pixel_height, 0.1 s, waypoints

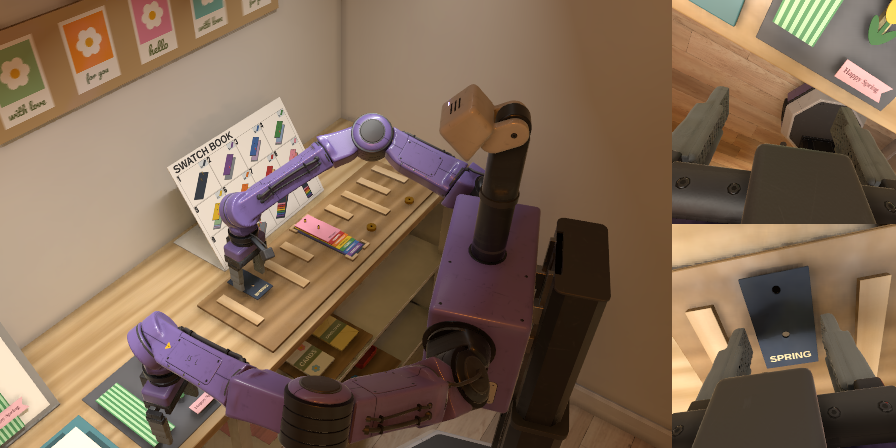R -217 1102 1107, 0 100 0, 59 0 81, 64. L -296 1026 675, 0 100 0, 28 0 96, 94. Camera 1150, 0 65 76, 100 0 0

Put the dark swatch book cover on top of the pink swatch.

R248278039500499500500 L177412123500498500500
